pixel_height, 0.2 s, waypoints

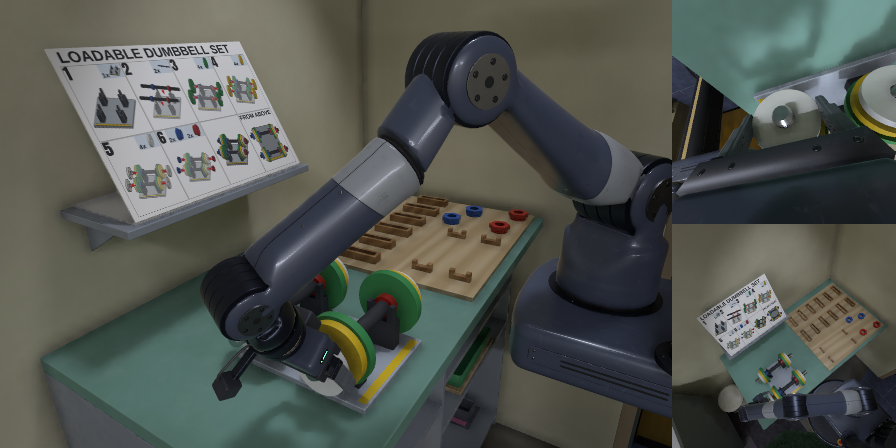R -39 436 541, 31 82 48, -82 -2 57, 88. Base. Camera 517, -1 37 93, 100 3 0

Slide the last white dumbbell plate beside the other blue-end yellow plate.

R322364083499500500490 B500500500
